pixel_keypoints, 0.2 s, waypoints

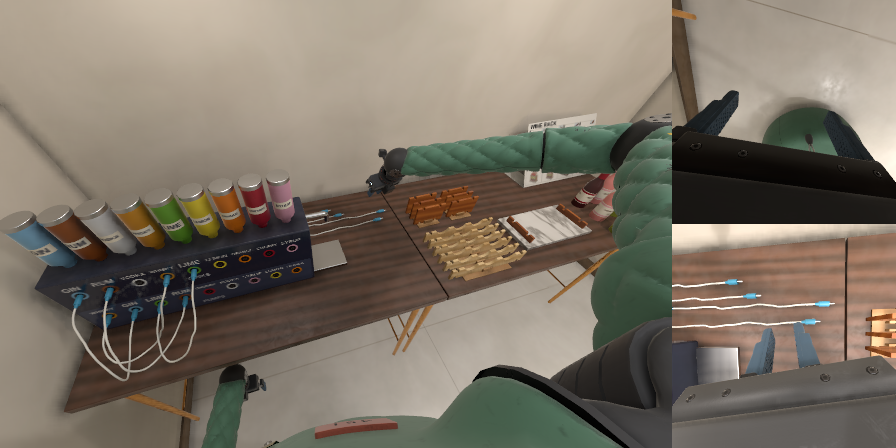R 144 -121 967, -22 30 93, 89 -32 32, 26. L -342 660 1006, 0 69 72, 96 -20 19, 110. Base. Camera 1612, 0 -69 -72

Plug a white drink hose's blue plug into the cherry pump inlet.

R548431505532453509542450505 L404738500429741500395757500 B500500500
